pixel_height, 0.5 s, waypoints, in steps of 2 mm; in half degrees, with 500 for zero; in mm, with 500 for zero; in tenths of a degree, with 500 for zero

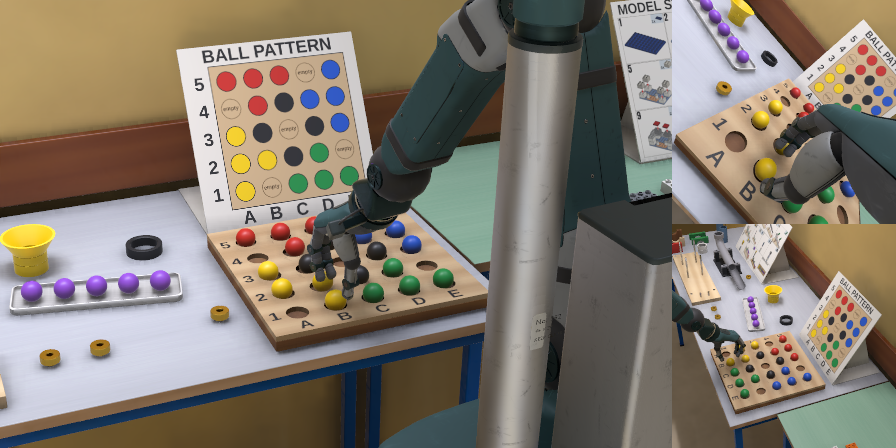R 8 744 1332, -1 100 2, -52 -3 86, 41, tips 15 19 125, 24 75 125, 6 75 125. Base. Camera 1570, 0 44 90, 100 -1 0

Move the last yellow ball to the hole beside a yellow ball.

R335294401500500500482t500510500i500491500m500491500 B500500500
